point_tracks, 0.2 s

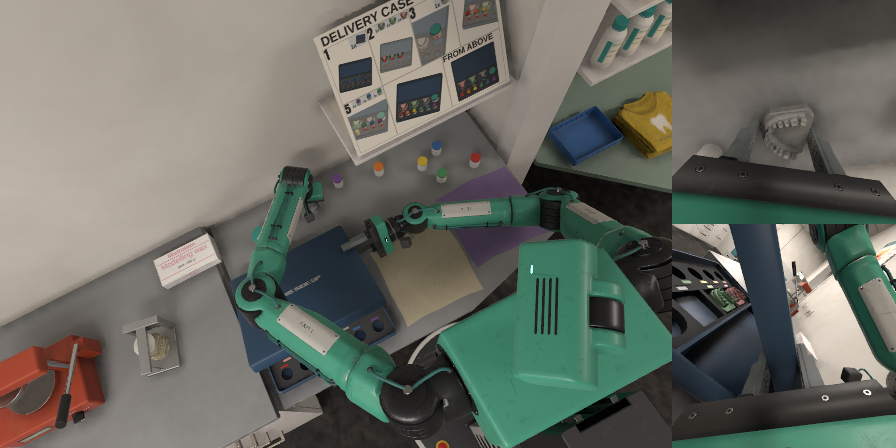R 35 77 1330, -89 45 -4, -33 -72 -61, 32. L -81 -59 1498, 13 29 95, -98 15 9, 60. Base. Camera 1365, -14 -37 -92
0: (386.2, 231.5, 1.335)
1: (350.5, 257.5, 1.346)
2: (344.5, 244.5, 1.314)
10: (301.3, 190.4, 1.384)
11: (296.2, 206.0, 1.502)
12: (321.5, 201.9, 1.495)
base: (0.000, 0.000, 0.000)

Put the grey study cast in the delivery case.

0: (385.7, 231.0, 1.335)
1: (349.8, 256.6, 1.345)
2: (344.2, 244.3, 1.315)
10: (300.4, 188.2, 1.368)
11: (296.3, 204.0, 1.485)
12: (319.8, 200.2, 1.479)
